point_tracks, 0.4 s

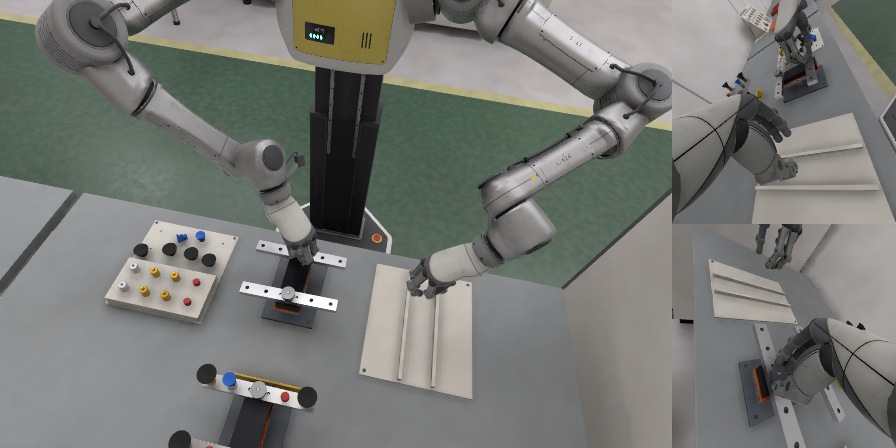R -80 60 897, -5 59 81, 59 67 -45, 20, tips 15 30 134, 26 68 136, 6 65 134, -11 45 61. L 200 130 824, -6 60 80, 98 -11 15, 40, tips 14 -23 134, 26 -79 135, 7 -79 135, -11 -43 71. Base. Camera 860, 5 -60 -80
0: (298.6, 217.4, 0.800)
1: (295.2, 243.1, 0.906)
2: (304.8, 255.4, 0.888)
3: (0.015, 0.030, 0.134)
4: (0.026, 0.068, 0.136)
5: (0.006, 0.065, 0.134)
6: (-0.011, 0.045, 0.061)
10: (446.8, 254.3, 0.728)
11: (444.0, 283.0, 0.828)
12: (417.1, 286.9, 0.819)
13: (0.014, -0.023, 0.134)
14: (0.026, -0.079, 0.135)
15: (0.007, -0.079, 0.135)
16: (-0.011, -0.043, 0.071)
base: (0.000, 0.000, 0.000)

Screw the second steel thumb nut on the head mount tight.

0: (299.8, 217.0, 0.801)
1: (302.3, 244.6, 0.905)
2: (299.3, 253.7, 0.889)
3: (0.016, 0.049, 0.128)
4: (0.024, 0.058, 0.133)
5: (0.006, 0.060, 0.131)
6: (-0.011, 0.047, 0.060)
10: (446.9, 254.3, 0.728)
11: (444.1, 283.0, 0.828)
12: (417.2, 286.9, 0.819)
